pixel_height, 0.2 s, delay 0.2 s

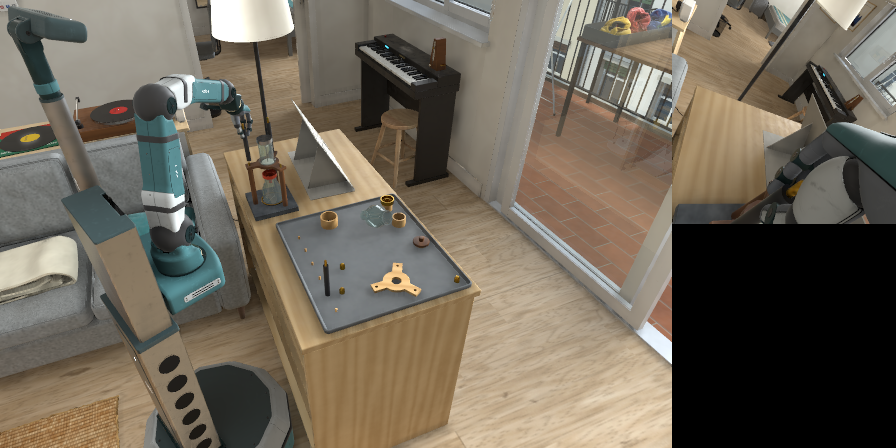R -358 763 1520, -1 100 3, 27 -3 96, 7, tips 15 34 124, 21 58 126, 4 56 125. Base. Camera 1094, -2 62 79, 100 4 0

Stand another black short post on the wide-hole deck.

R243133327504504502493t502517494i499488496m501494497 B500500500
